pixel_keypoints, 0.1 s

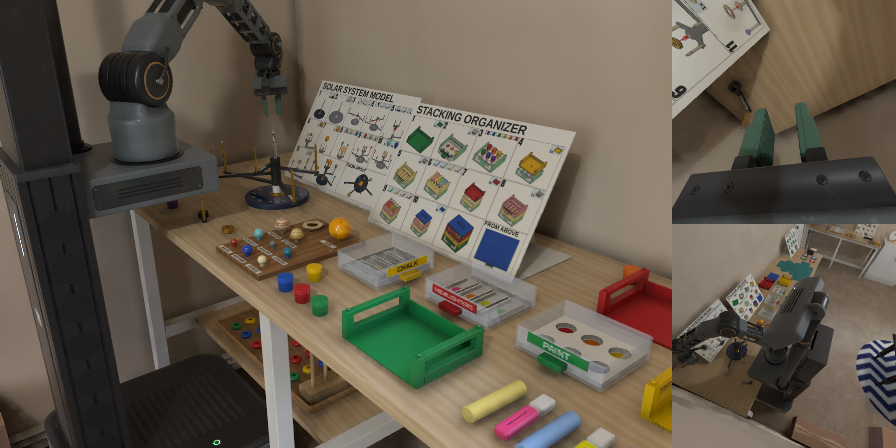R -189 -335 1785, 6 93 37, -98 13 -17, 26. Base. Camera 1285, -2 -93 -37

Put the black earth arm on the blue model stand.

R435275519446334520432337518 B500500500
